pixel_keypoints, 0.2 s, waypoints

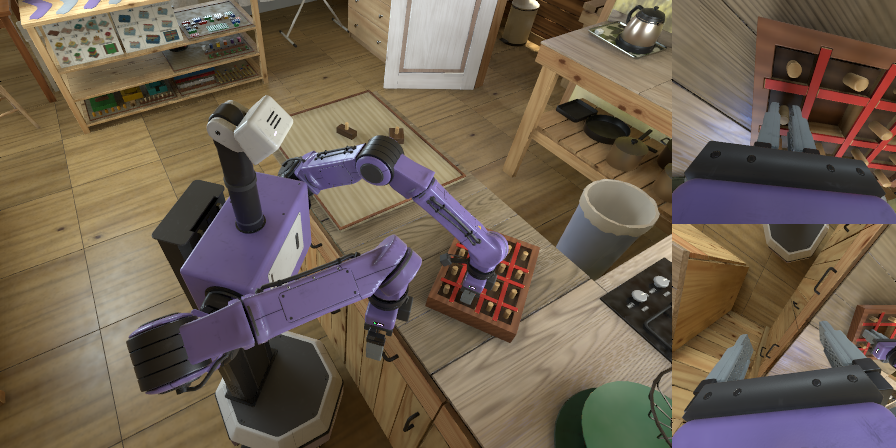R 85 200 795, 0 66 75, 30 -72 63, 94. L 363 198 1149, 0 66 75, 47 -66 58, 16. Base. Camera 1067, 0 -66 -75

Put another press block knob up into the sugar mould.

L642549481634577487628599478 B500500500
